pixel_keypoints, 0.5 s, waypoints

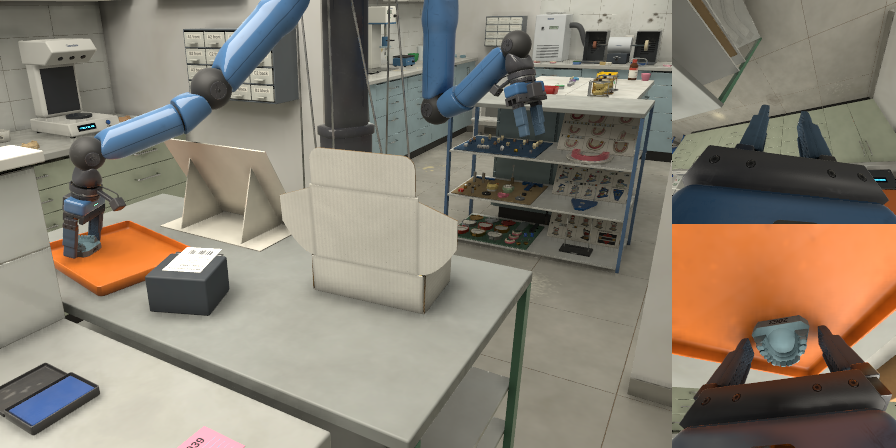R -595 46 1345, -22 90 38, -15 35 -92, 91. L 504 -239 1473, 18 98 0, 90 -17 40, 41. Base. Camera 526, -2 -94 -35

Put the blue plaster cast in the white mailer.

R251458500254522481241535520 L685292500 B500500500
